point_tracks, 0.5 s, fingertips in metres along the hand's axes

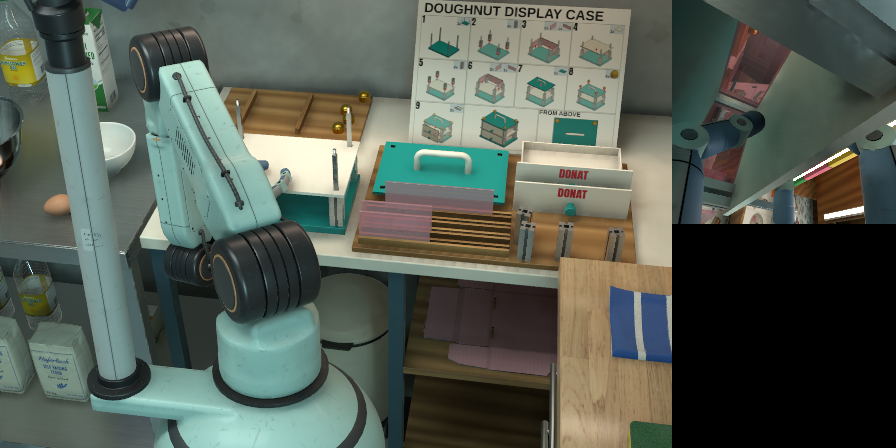R -115 -88 1735, 50 -61 61, -4 -73 -68, 36, tips 0 -26 146, 22 13 146, -22 13 146. Base. Camera 1088, -3 -79 -61
0: (235.9, 214.6, 1.662)
1: (274.0, 187.0, 1.755)
2: (271.4, 164.0, 1.716)
3 thumb: (0.000, -0.026, 0.146)
4 index: (0.022, 0.013, 0.146)
5 middle: (-0.022, 0.013, 0.146)
base: (0.000, 0.000, 0.000)

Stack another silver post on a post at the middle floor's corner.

0: (215.9, 229.0, 1.611)
1: (260.4, 202.8, 1.702)
2: (257.5, 178.4, 1.663)
3 thumb: (0.000, -0.027, 0.146)
4 index: (0.023, 0.014, 0.146)
